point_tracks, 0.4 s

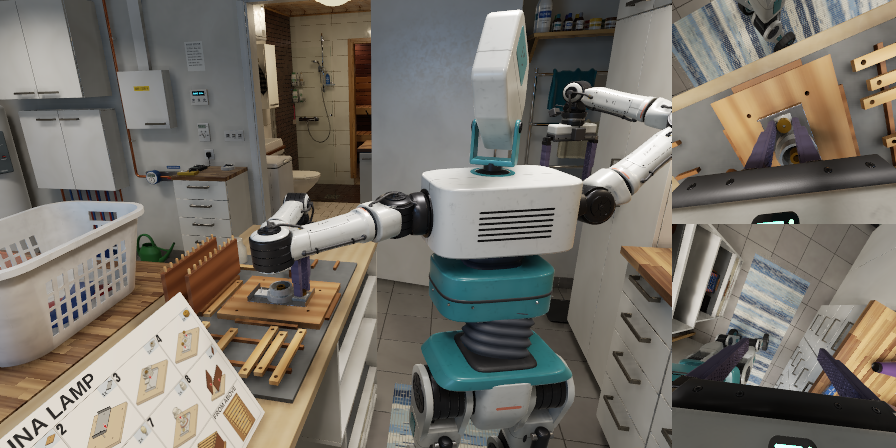R 719 -145 1344, 3 94 33, 100 -6 7, 128. L -99 190 1245, 3 94 33, -46 31 -84, 31. Base. Camera 647, -3 -94 -33
0: (569.2, 138.4, 1.305)
1: (541.0, 178.1, 1.339)
2: (586.0, 175.7, 1.350)
10: (298.8, 250.1, 1.205)
11: (296.4, 291.9, 1.223)
12: (305.5, 284.4, 1.266)
base: (0.000, 0.000, 0.000)

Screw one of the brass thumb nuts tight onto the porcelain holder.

0: (569.3, 138.4, 1.305)
1: (541.1, 178.0, 1.339)
2: (586.0, 175.7, 1.350)
10: (298.8, 250.0, 1.206)
11: (304.1, 291.7, 1.223)
12: (298.0, 284.5, 1.267)
